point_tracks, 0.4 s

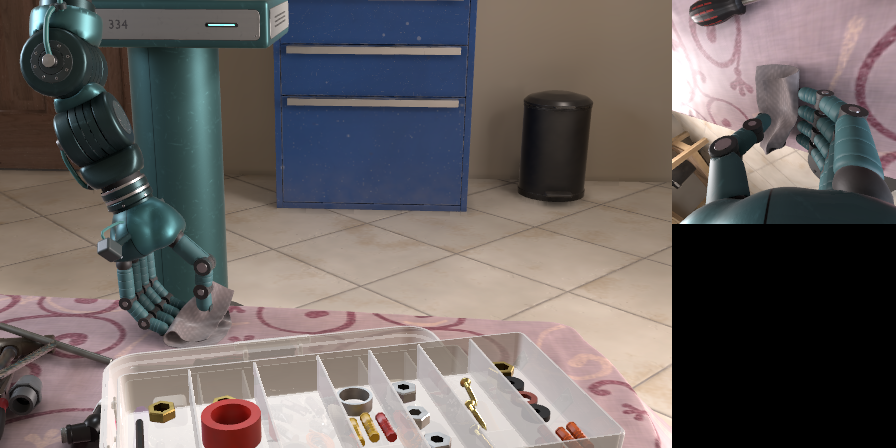R -195 104 1083, 41 89 21, -90 35 28, 33, tips 0 -26 145, 35 24 146, 12 25 147, -12 25 147, -35 24 146. Camera 886, 0 -95 -31
0: (141.0, 221.1, 1.057)
1: (201.2, 297.4, 1.075)
2: (166.5, 310.5, 1.090)
3: (0.000, -0.026, 0.145)
4: (0.035, 0.024, 0.146)
5: (0.012, 0.025, 0.147)
6: (-0.012, 0.025, 0.147)
7: (-0.035, 0.024, 0.146)

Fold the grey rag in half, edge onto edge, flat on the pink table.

0: (144.2, 200.2, 1.047)
1: (190.9, 285.2, 1.072)
2: (152.9, 291.8, 1.084)
3: (0.000, -0.027, 0.144)
4: (0.035, 0.025, 0.147)
5: (0.012, 0.026, 0.146)
6: (-0.012, 0.026, 0.147)
7: (-0.035, 0.025, 0.146)
